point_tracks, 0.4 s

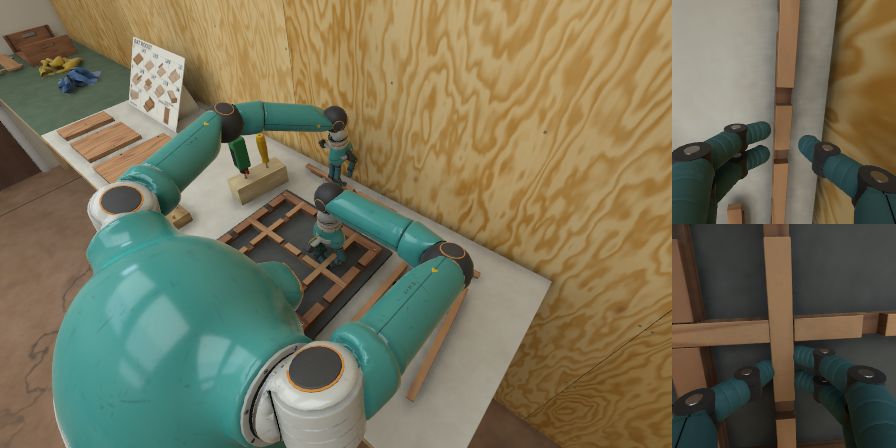R -20 100 951, -3 68 74, -77 -49 42, 12, tips 0 -15 144, 12 13 146, -12 13 146. L 31 -155 1145, 15 58 80, 65 -67 36, 23, tips 0 21 145, 12 -19 146, -12 -20 146. Base. Camera 794, -3 -68 -73
0: (328.3, 230.4, 0.862)
1: (332.2, 262.2, 0.944)
2: (323.5, 256.1, 0.957)
3: (0.000, -0.015, 0.144)
4: (0.012, 0.013, 0.146)
5: (-0.012, 0.013, 0.146)
10: (339.4, 149.2, 1.048)
11: (348.6, 172.3, 1.152)
12: (340.3, 180.4, 1.137)
13: (0.000, 0.021, 0.145)
14: (0.012, -0.019, 0.146)
15: (-0.012, -0.020, 0.146)
base: (0.000, 0.000, 0.000)

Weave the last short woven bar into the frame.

0: (329.0, 230.6, 0.864)
1: (331.2, 261.2, 0.949)
2: (325.6, 257.3, 0.957)
3: (0.000, -0.008, 0.142)
4: (0.012, 0.008, 0.145)
5: (-0.012, 0.008, 0.144)
10: (340.7, 152.0, 1.057)
11: (349.7, 174.7, 1.161)
12: (341.4, 182.7, 1.146)
14: (0.012, -0.020, 0.146)
15: (-0.012, -0.019, 0.146)
